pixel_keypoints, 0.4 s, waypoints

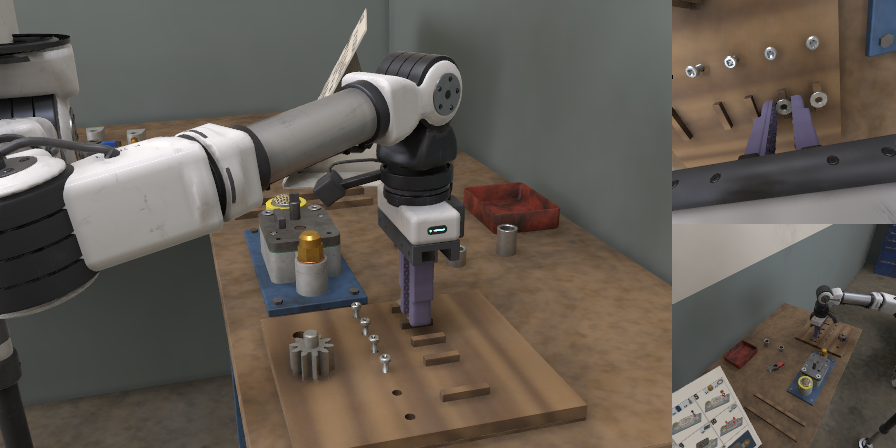R 82 86 729, 3 93 36, -23 -34 91, 17. Base. Camera 383, -3 -93 -36

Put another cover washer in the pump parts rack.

R579462503583637506573615500
